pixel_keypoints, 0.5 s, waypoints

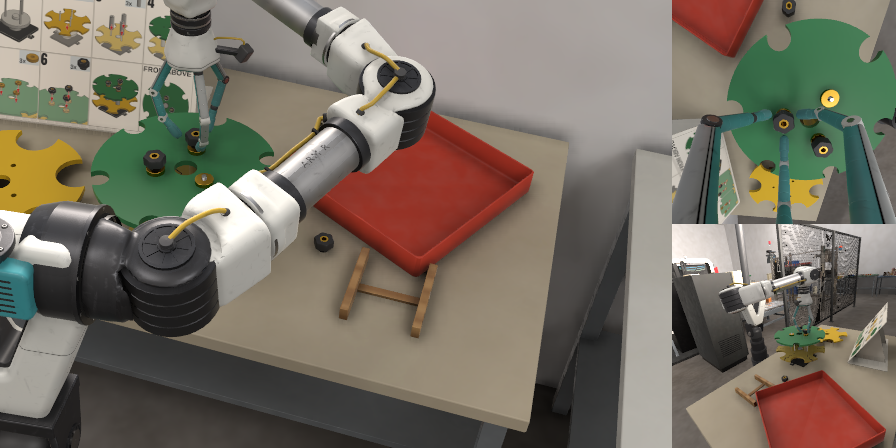R -230 -147 1502, -8 72 69, -62 50 -60, 44, tips 0 -28 199, 25 14 199, -24 14 199. Base. Camera 1140, 7 -73 -68

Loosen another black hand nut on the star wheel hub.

R357274501367366487351363514t500519496i478487494m522487494
